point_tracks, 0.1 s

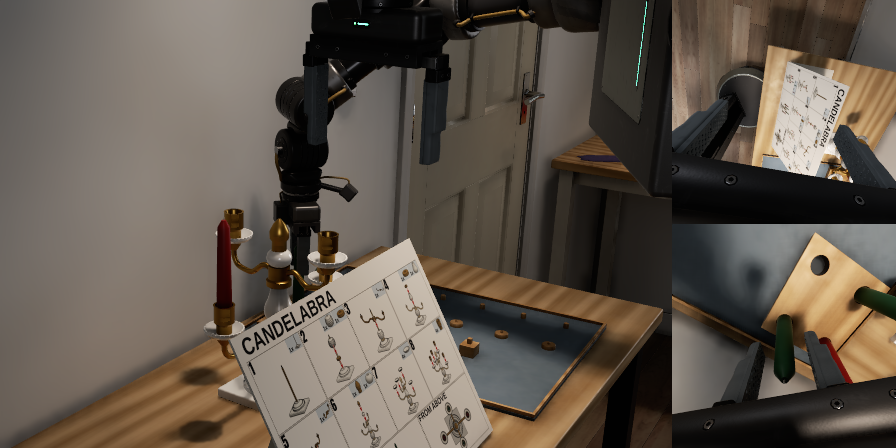R -65 70 1715, -3 95 31, 24 31 -92, 41. L 32 -77 891, -3 95 30, -83 -19 52, 110. Camera 1507, 3 -95 -31
0: (299.5, 197.2, 1.678)
1: (294.8, 256.6, 1.743)
2: (302.0, 268.6, 1.687)
10: (375.5, 5.4, 0.855)
11: (312.2, 129.4, 0.925)
12: (433.3, 149.8, 0.857)

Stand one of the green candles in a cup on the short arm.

0: (299.6, 197.0, 1.678)
1: (296.8, 259.6, 1.728)
2: (300.1, 265.2, 1.702)
10: (375.7, 5.3, 0.855)
11: (312.3, 129.3, 0.925)
12: (433.4, 149.8, 0.857)
